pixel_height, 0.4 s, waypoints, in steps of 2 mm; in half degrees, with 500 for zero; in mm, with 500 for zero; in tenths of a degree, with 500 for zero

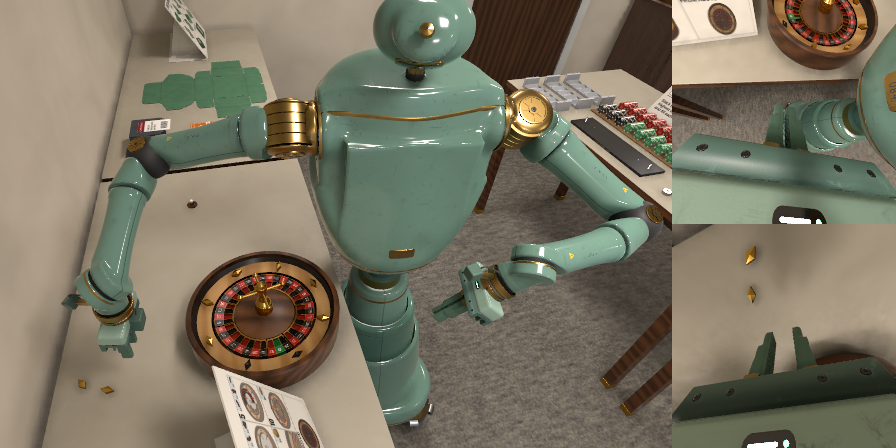R -416 818 483, -10 100 0, -12 -1 99, 25. L 234 732 515, -66 75 1, 3 0 100, 4. Base. Camera 1754, 2 68 73, 100 -3 0

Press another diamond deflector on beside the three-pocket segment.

R076374448499543505500 L439313511500500500503 B500500500
